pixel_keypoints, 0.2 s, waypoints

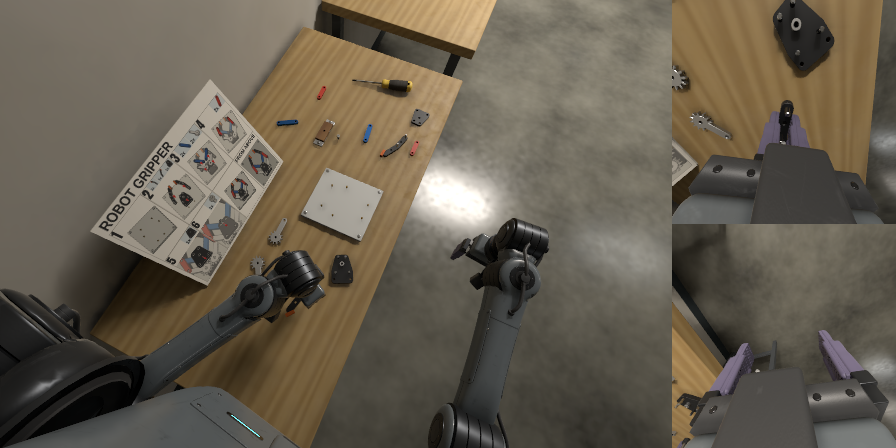R 348 102 778, 0 34 94, 85 50 -18, 94. L -71 162 761, 0 34 94, 62 74 -27, 15. Base. Camera 835, 0 -34 -94

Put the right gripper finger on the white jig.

R660540500616542500658577500 L466584500474603501467589498 B524538440
